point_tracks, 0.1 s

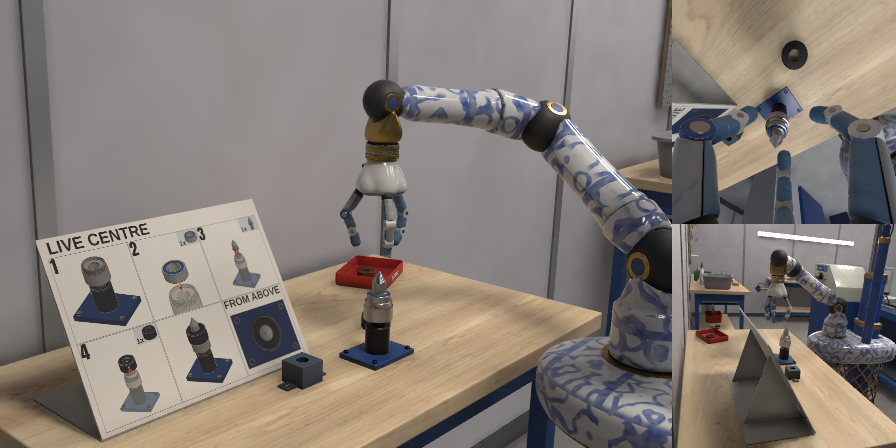R 78 31 1501, -2 97 23, 96 9 -28, 67, tips 0 -42 146, 36 20 146, -36 21 146. Base. Camera 1445, 2 -97 -24
0: (380.4, 174.7, 1.473)
1: (354.8, 238.1, 1.513)
2: (401.8, 242.6, 1.489)
3: (0.000, -0.042, 0.146)
4: (0.036, 0.020, 0.146)
5: (-0.036, 0.021, 0.146)
base: (0.000, 0.000, 0.000)

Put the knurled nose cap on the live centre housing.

0: (379.3, 194.9, 1.519)
1: (353.3, 256.6, 1.554)
2: (401.4, 259.6, 1.541)
3: (0.000, -0.043, 0.146)
4: (0.037, 0.021, 0.146)
5: (-0.037, 0.022, 0.146)
